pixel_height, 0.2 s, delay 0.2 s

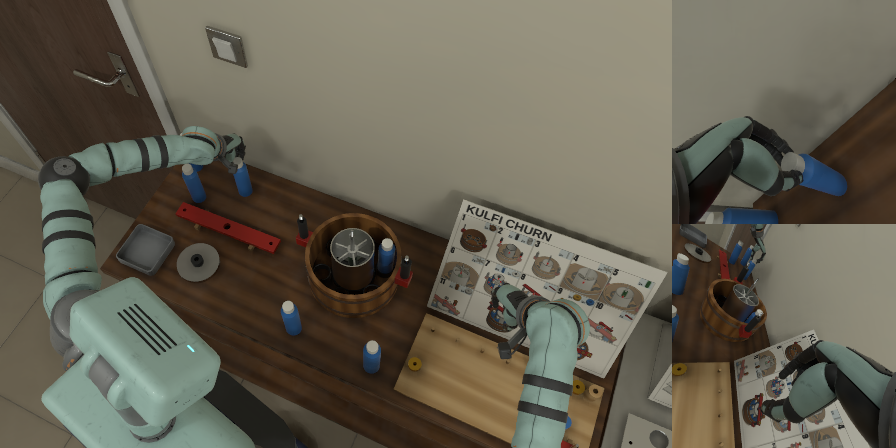R 271 1062 416, 0 100 0, -27 0 96, 20, tips 13 16 105, 13 62 105, 6 37 62. L -294 1216 898, 0 100 0, -36 0 -93, 17, tips 12 -23 104, 17 -55 106, 3 -52 104. Base. Camera 1352, -3 86 50, 100 4 0

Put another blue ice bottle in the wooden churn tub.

R500314290500500500501t500500500i500500500m499500500 L238155167500509500485t502482494i499513496m500504498 B500500500
